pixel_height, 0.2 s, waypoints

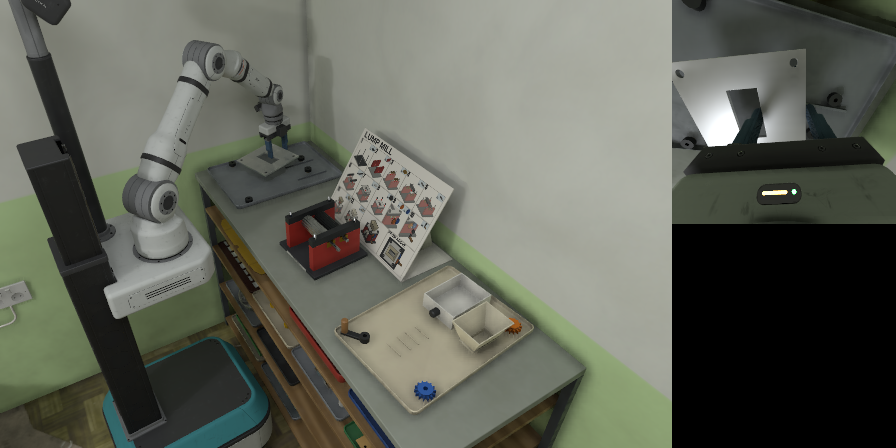R -216 934 1705, 4 100 4, 67 -6 74, 62. Base. Camera 1018, 0 60 80, 100 0 0

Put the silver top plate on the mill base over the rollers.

R277144110500500500490 B500500500
